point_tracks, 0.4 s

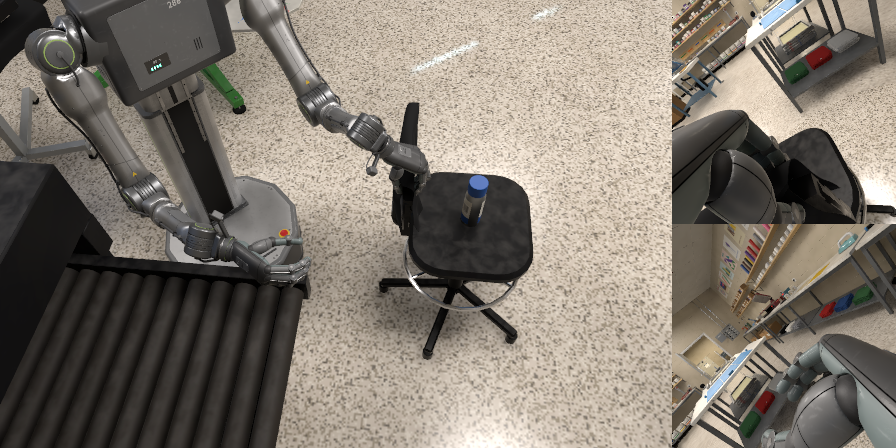R -86 68 1296, 93 -22 29, 35 76 -55, 44, tips 18 25 148, 25 87 149, 5 87 149, -15 88 145, -33 90 130. L 208 -100 1511, 10 57 82, -99 4 9, 27, tips 17 -27 149, 25 -72 150, 4 -73 151, -16 -73 146, -33 -74 130. Camera 2145, -7 -57 -82
0: (251.1, 263.0, 1.262)
1: (295.4, 240.9, 1.314)
2: (303.7, 261.7, 1.279)
3: (0.018, 0.025, 0.148)
4: (0.025, 0.087, 0.149)
5: (0.005, 0.087, 0.149)
6: (-0.015, 0.088, 0.145)
7: (-0.033, 0.090, 0.130)
10: (409.3, 159.4, 1.413)
11: (400.3, 188.1, 1.513)
12: (417.2, 187.2, 1.508)
13: (0.017, -0.027, 0.149)
14: (0.025, -0.072, 0.150)
15: (0.004, -0.073, 0.151)
16: (-0.016, -0.073, 0.146)
17: (-0.033, -0.074, 0.130)

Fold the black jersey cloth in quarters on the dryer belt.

0: (250.8, 263.0, 1.261)
1: (295.1, 240.8, 1.314)
2: (303.4, 261.7, 1.278)
5: (0.005, 0.086, 0.149)
7: (-0.032, 0.090, 0.130)
10: (408.8, 156.4, 1.401)
11: (402.8, 185.4, 1.501)
12: (414.0, 184.7, 1.498)
13: (0.019, -0.047, 0.144)
14: (0.025, -0.061, 0.147)
15: (0.005, -0.067, 0.148)
16: (-0.015, -0.068, 0.144)
17: (-0.033, -0.071, 0.130)
